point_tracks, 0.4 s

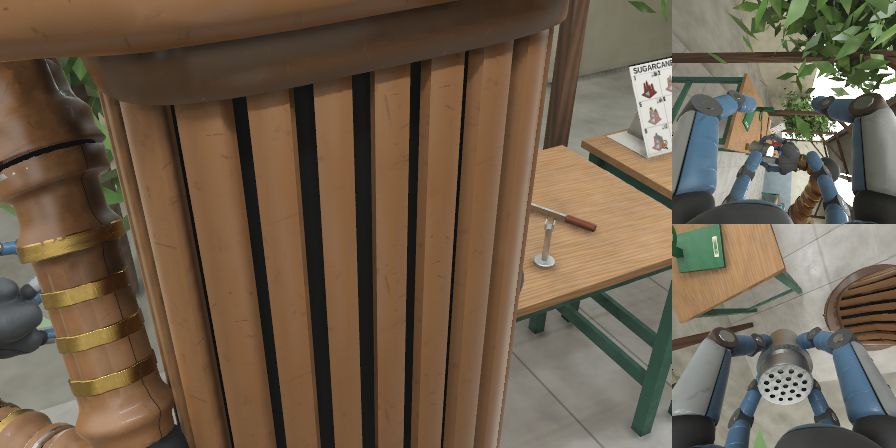R -100 93 1304, 19 64 75, -65 65 -39, 54, tips 0 -37 178, 37 0 179, 1 37 179, -36 0 178. L -443 81 1111, 32 -43 84, -67 -73 -12, 110, tips 0 65 179, 65 0 179, 0 -64 179, -65 0 179. Base. Camera 1854, -4 -84 -54
0: (264.8, 232.5, 1.215)
1: (295.1, 259.1, 1.319)
2: (268.4, 285.8, 1.290)
3: (0.000, -0.037, 0.178)
4: (0.037, 0.000, 0.179)
5: (0.001, 0.037, 0.179)
6: (-0.036, 0.000, 0.178)
10: (5.1, 313.5, 1.010)
11: (30.1, 243.7, 1.103)
12: (88.1, 302.1, 1.118)
13: (0.000, 0.065, 0.179)
14: (0.065, 0.000, 0.179)
15: (0.000, -0.064, 0.179)
16: (-0.065, 0.000, 0.179)
base: (0.000, 0.000, 0.000)

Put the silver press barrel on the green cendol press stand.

0: (264.6, 232.0, 1.216)
1: (292.4, 261.4, 1.317)
2: (271.0, 282.8, 1.293)
3: (0.001, -0.030, 0.175)
4: (0.027, -0.001, 0.175)
5: (0.001, 0.027, 0.176)
6: (-0.028, 0.000, 0.175)
10: (5.3, 313.0, 1.011)
11: (30.4, 243.4, 1.105)
12: (88.2, 301.7, 1.119)
base: (-0.053, -0.033, 0.061)
